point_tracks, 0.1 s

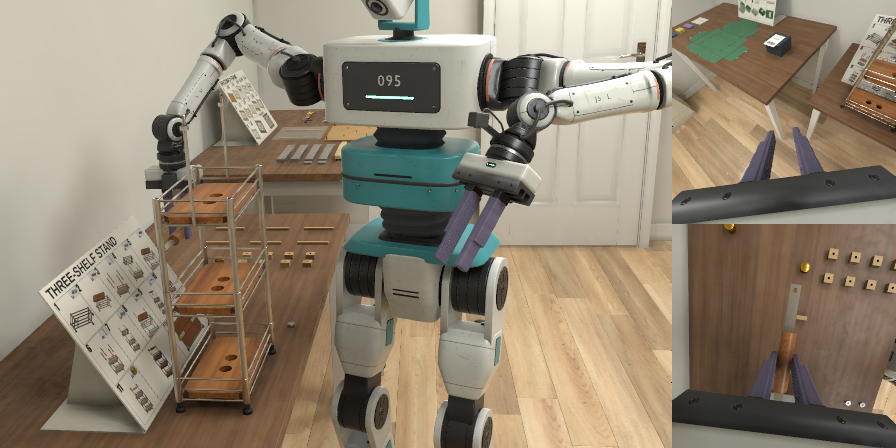R -379 23 1824, 4 95 30, 99 0 -12, 26. L 178 52 1138, -49 87 -12, -60 -23 77, 32. Base. Camera 729, -4 -95 -31
0: (174.3, 184.7, 1.788)
1: (170.5, 232.4, 1.827)
2: (188.7, 232.3, 1.821)
10: (488.7, 189.2, 1.153)
11: (440.2, 252.6, 1.158)
12: (464.9, 261.6, 1.118)
base: (0.000, 0.000, 0.000)

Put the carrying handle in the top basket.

0: (163.4, 166.8, 1.779)
1: (165.0, 215.0, 1.817)
2: (172.9, 214.9, 1.815)
10: (488.8, 189.4, 1.153)
11: (440.3, 252.8, 1.158)
12: (465.0, 261.8, 1.118)
